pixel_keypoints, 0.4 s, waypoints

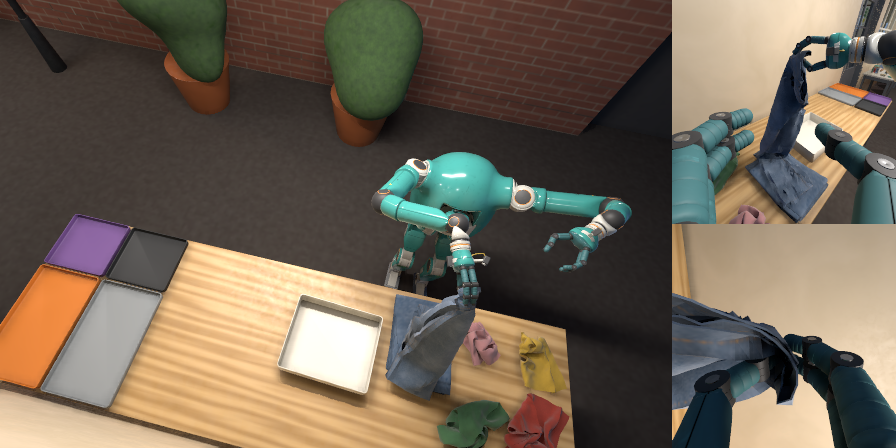R 388 223 1084, 3 95 -32, 1 -33 -95, 2, tips 0 -11 144, 12 7 147, -12 9 148. L 712 110 1187, -84 52 -13, -53 -76 39, 59, tips 0 39 145, 12 -38 147, -12 -37 147. Base. Camera 2483, 5 -48 -87

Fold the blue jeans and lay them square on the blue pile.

R624559493629620488630619496t500524487i500478488m500477487 L746520500708533502728565498t500500500i500500500m500500500 B482500500
